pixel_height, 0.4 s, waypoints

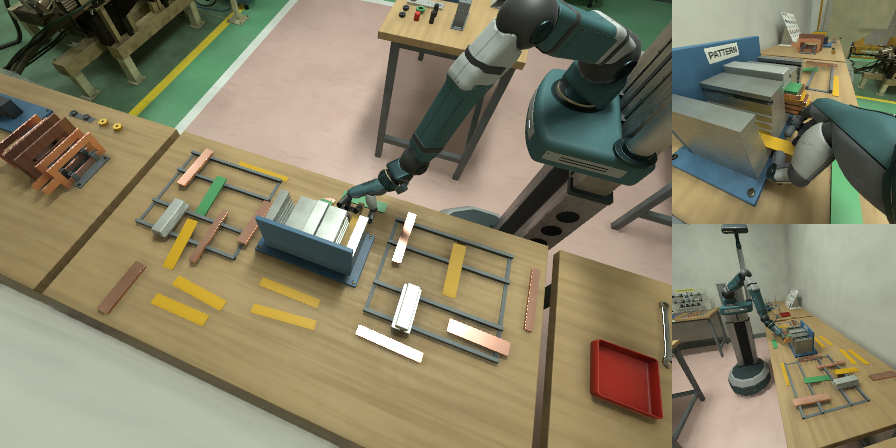R 47 802 471, -22 77 -60, -93 2 36, 15, tips 17 26 106, 17 69 108, 6 43 74. Base. Camera 842, -1 87 50, 100 1 0

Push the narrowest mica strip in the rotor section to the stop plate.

R355216040502500499501t500500500i499500500m500500500
